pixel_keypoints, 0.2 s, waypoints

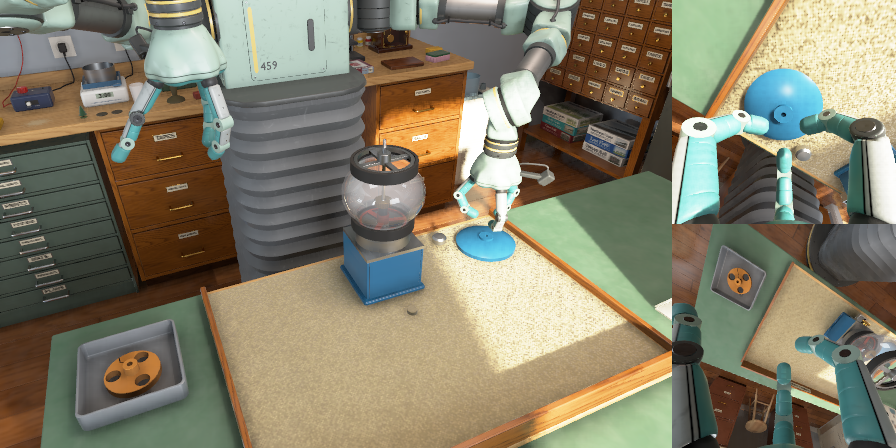R -177 -105 642, 3 84 55, 92 -24 31, 82, tips 0 -101 137, 20 12 146, -20 11 146. L 307 -8 986, 3 84 54, 4 54 -84, 38, tips 0 27 133, 23 -13 133, -24 -14 133. Base. Camera 1393, -3 -84 -55

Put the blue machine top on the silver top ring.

R347240500328390501402370499t500500500i500500500m500499499 L659413500654506497645480503t500500500i501500500m500500500 B500500500
